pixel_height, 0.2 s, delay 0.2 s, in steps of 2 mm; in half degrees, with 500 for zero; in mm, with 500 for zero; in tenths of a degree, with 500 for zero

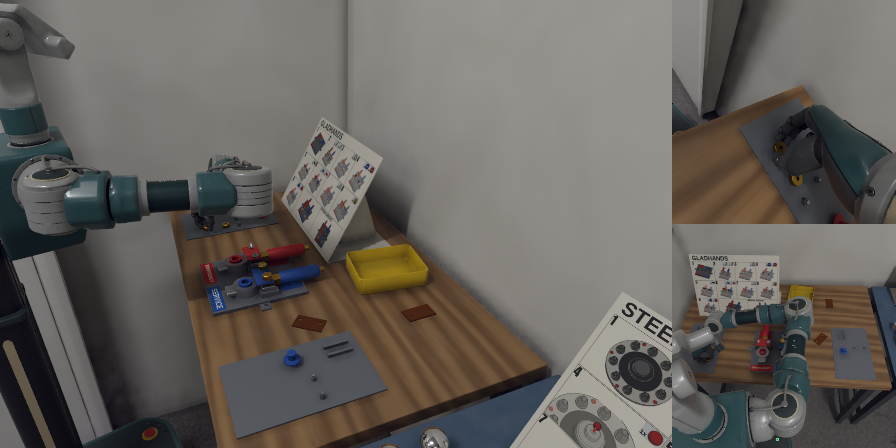R -382 631 1217, 1 100 0, -76 1 65, 15, tips 15 30 125, 24 60 126, 7 60 126, -10 40 66, -21 39 59. Base. Camera 1530, 0 46 89, 100 1 0

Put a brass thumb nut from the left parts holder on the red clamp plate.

R208215468499464500485t501512497i499495498m499494497r500500495l501501496 B500500500
